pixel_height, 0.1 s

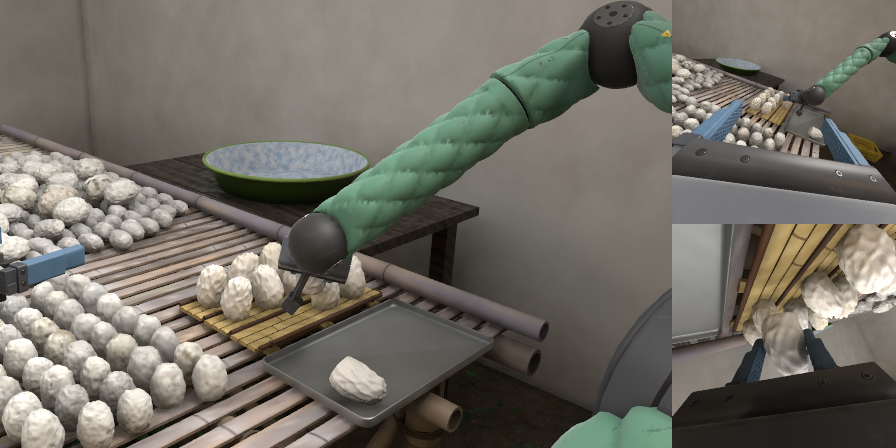R -23 451 1069, -5 56 83, -98 -19 6, 53. L -308 257 648, 44 7 90, 90 -1 -44, 110. Camera 561, 1 32 95, 100 -4 0

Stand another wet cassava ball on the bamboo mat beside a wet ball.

R298283083503491481498 L028246304500500500500
